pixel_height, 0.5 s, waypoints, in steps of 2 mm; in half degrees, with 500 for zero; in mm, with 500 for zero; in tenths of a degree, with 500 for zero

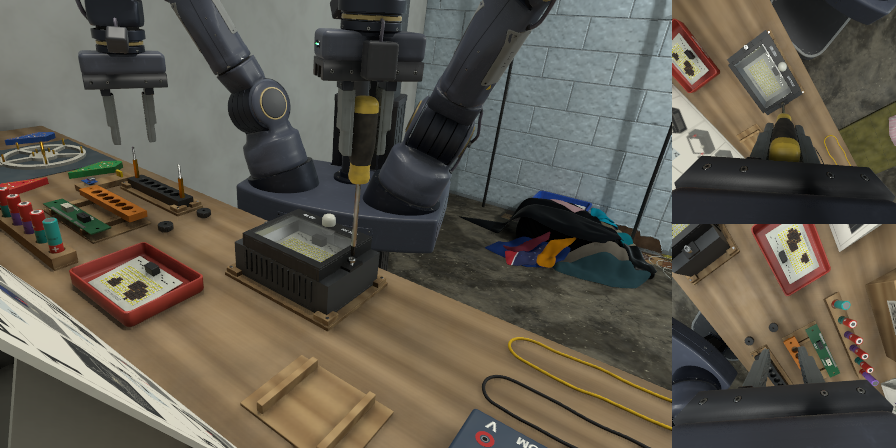R -305 192 689, 0 100 0, -89 0 -46, 39. L 37 140 512, 0 100 0, 97 0 26, 29. Base. Camera 1163, 2 43 90, 100 -5 0

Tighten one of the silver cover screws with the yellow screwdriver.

R133134486500500500500 L359142512500370500471 B500500500
